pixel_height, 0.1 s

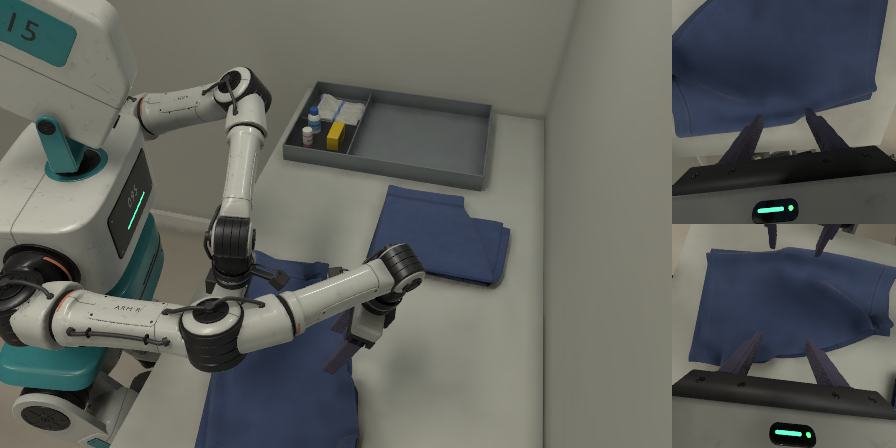R 2 928 647, -40 91 7, 16 0 99, 80. L -188 926 676, -11 99 1, -17 0 -99, 78. Base. Camera 1009, 0 69 73, 100 -1 0

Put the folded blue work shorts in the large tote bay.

R333349071500500500500 L234335072 B500500500
